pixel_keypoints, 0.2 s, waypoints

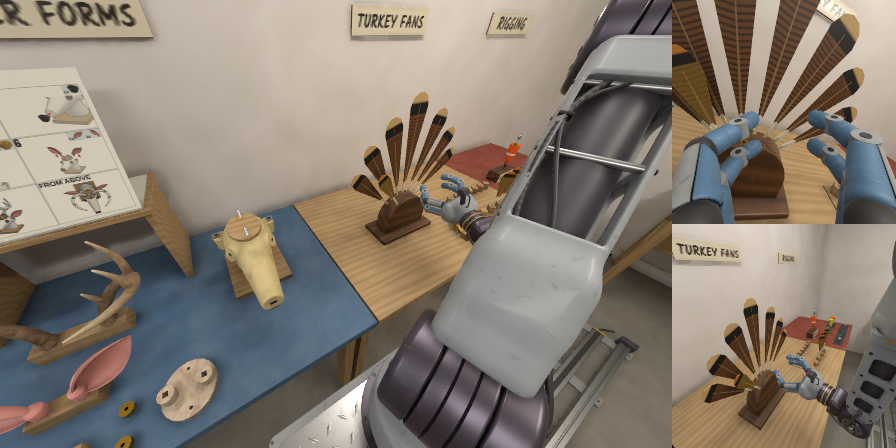R 307 -113 698, -30 -65 69, 88 -47 -5, 53, tips 19 -35 146, 18 34 146, -18 35 146, -18 -35 146. Base. Camera 590, 0 -76 -65

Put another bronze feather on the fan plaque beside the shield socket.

R632478521596450521620435519t500501500i500500500m500500500r500500500 B500500500
